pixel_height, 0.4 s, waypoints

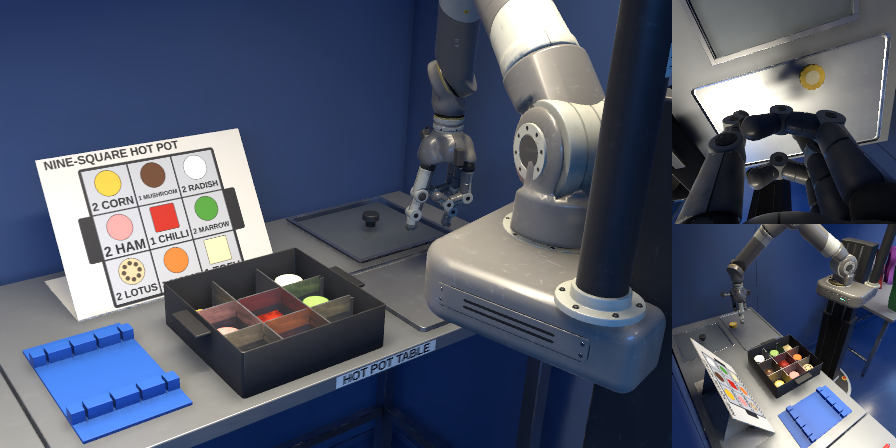R 230 593 1502, 0 100 0, 95 0 31, 52, tips 0 -62 187, 30 -25 119, 0 13 189, -30 -25 119. Base. Camera 725, 1 38 92, 100 -3 0

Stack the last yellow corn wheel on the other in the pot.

R467219101500500500505t500494498i500500500m500500501r500500500
